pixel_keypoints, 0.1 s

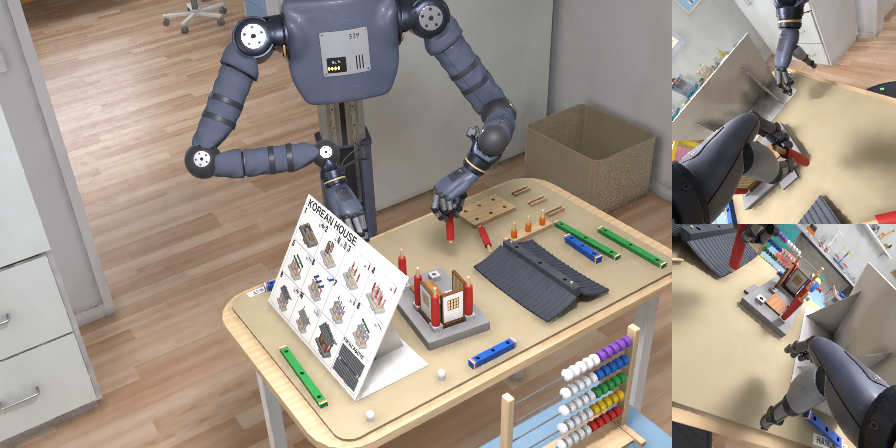R 48 26 2080, 9 83 54, 43 46 -77, 96, tips 15 -12 123, 21 106 124, 4 106 125, -13 107 122, -28 104 102. L 283 -24 1983, 9 83 55, 98 -18 12, 12, tips 15 -33 124, 24 -61 126, 6 -60 125, -10 -42 59, -22 -41 53. Base. Camera 1263, -9 -83 -55

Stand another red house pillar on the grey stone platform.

R514455500t500500500r500500500 L609434486613495486605498487t501493498i499505498m500502500r500500499l500500500 B500500500
